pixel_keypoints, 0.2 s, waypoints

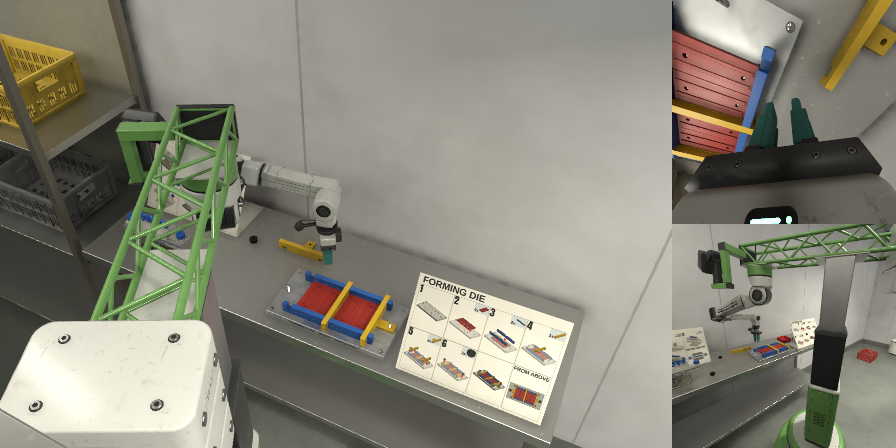R -28 110 1971, 1 76 65, -11 -65 76, 23. Base. Camera 1475, -1 -76 -65

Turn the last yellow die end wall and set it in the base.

R483497513483545513484532512 B500500500
